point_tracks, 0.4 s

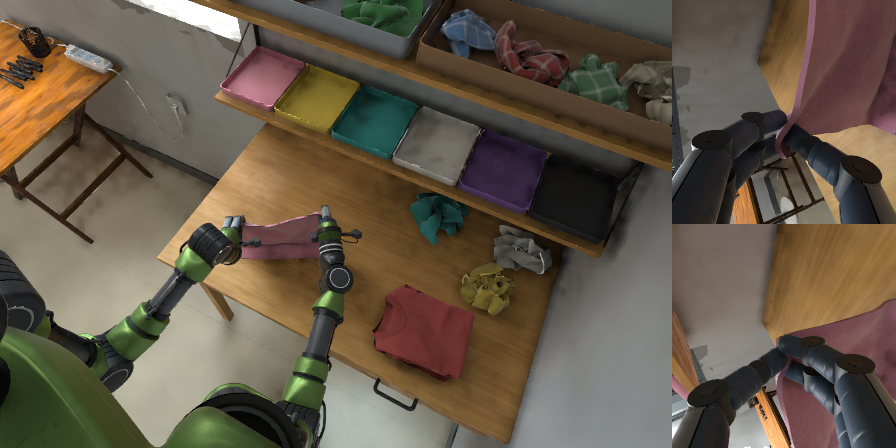R -32 -24 1209, -12 -46 88, 5 88 47, 0, tips 0 -5 145, 12 4 146, -12 5 147. L -269 1 1192, 3 -48 88, 6 88 48, 0, tips 0 7 146, 12 -6 147, -12 -5 148. Base. Camera 2017, 1 -50 -86
0: (328.1, 235.2, 1.103)
1: (323.4, 211.2, 1.204)
2: (323.9, 217.6, 1.213)
3: (0.000, -0.005, 0.145)
4: (0.012, 0.004, 0.146)
5: (-0.012, 0.005, 0.147)
10: (227.1, 246.1, 1.086)
11: (238.4, 226.5, 1.196)
12: (237.2, 220.2, 1.187)
13: (0.000, 0.007, 0.146)
14: (0.012, -0.006, 0.147)
15: (-0.012, -0.005, 0.148)
base: (0.000, 0.000, 0.000)

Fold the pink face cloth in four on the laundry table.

0: (326.2, 227.0, 1.145)
1: (322.0, 206.3, 1.249)
2: (322.6, 212.7, 1.258)
3: (0.000, 0.013, 0.135)
4: (0.012, -0.010, 0.139)
5: (-0.012, -0.010, 0.139)
10: (229.2, 237.2, 1.127)
11: (240.1, 221.3, 1.240)
12: (239.0, 214.9, 1.231)
13: (0.000, -0.010, 0.138)
14: (0.012, 0.008, 0.141)
15: (-0.012, 0.009, 0.141)
